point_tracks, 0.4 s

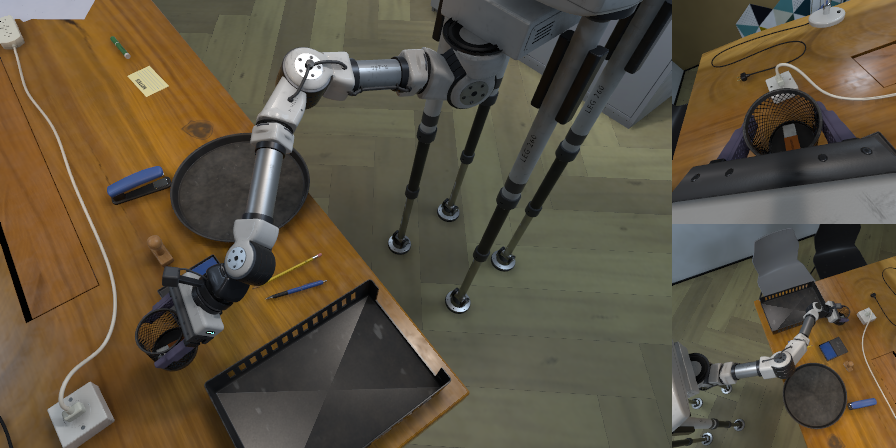R -311 200 804, -76 61 21, -44 -74 51, 79. Camera 934, -1 -55 -83
0: (205.0, 298.5, 0.778)
1: (163.6, 363.4, 0.779)
2: (149.8, 314.2, 0.830)

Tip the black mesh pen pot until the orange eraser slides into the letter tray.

0: (231.3, 303.7, 0.735)
1: (180.4, 366.8, 0.733)
2: (176.2, 320.7, 0.792)
